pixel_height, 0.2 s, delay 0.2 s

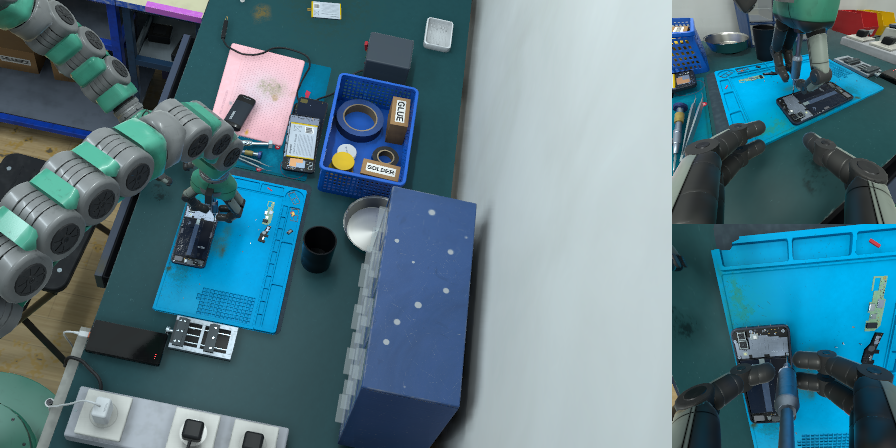R -72 1490 947, -1 100 -1, 98 1 -18, 17, tips 0 -17 129, 12 16 130, -12 16 130. L -158 1479 1041, 66 51 -55, -64 0 -77, 40, tips 0 29 145, 12 -28 146, -12 -28 147. Camera 1531, 11 84 53, 99 -13 0

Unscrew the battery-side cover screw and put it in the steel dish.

R213212037499568499499t500500500i500500500m500500500 L176170051500500500501t500500500i500500500m500500500
